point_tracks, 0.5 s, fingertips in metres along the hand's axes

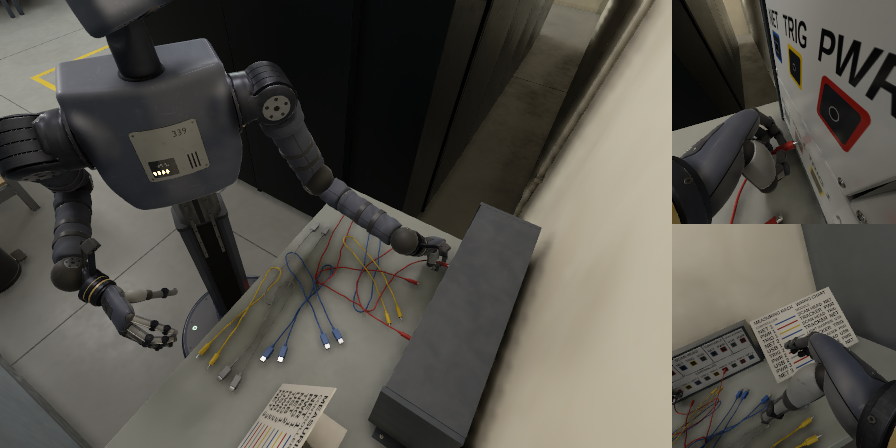R -353 189 786, 85 17 49, 31 60 -74, 96, tips 15 -12 123, 21 106 124, 4 106 125, -13 107 122, -28 104 102. L 326 128 1122, 39 76 51, -54 64 -54, 0, tips 13 -37 105, 19 -56 109, 7 -45 62, -10 -43 56, -22 -42 51. Base. Camera 979, 3 -64 -77
0: (105.6, 308.4, 0.727)
1: (171.1, 291.3, 0.829)
2: (169.9, 333.4, 0.743)
3 thumb: (0.015, -0.012, 0.123)
4 index: (0.021, 0.106, 0.124)
5 middle: (0.004, 0.106, 0.125)
6 ring: (-0.013, 0.107, 0.122)
7 little: (-0.028, 0.104, 0.102)
10: (431.2, 235.5, 1.060)
11: (440.0, 267.0, 1.116)
12: (442.5, 262.5, 1.127)
13 thumb: (0.013, -0.037, 0.105)
14 index: (0.019, -0.056, 0.109)
15 middle: (0.007, -0.045, 0.062)
16 ring: (-0.010, -0.043, 0.056)
17 little: (-0.022, -0.042, 0.051)
base: (0.000, 0.000, 0.000)

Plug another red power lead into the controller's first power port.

0: (105.7, 308.7, 0.726)
1: (171.3, 291.6, 0.828)
2: (170.1, 333.7, 0.743)
10: (435.3, 237.2, 1.045)
11: (444.1, 269.2, 1.100)
12: (446.6, 264.5, 1.111)
13 thumb: (0.020, -0.059, 0.089)
14 index: (0.024, -0.034, 0.091)
16 ring: (-0.010, -0.044, 0.055)
base: (0.000, 0.000, 0.001)
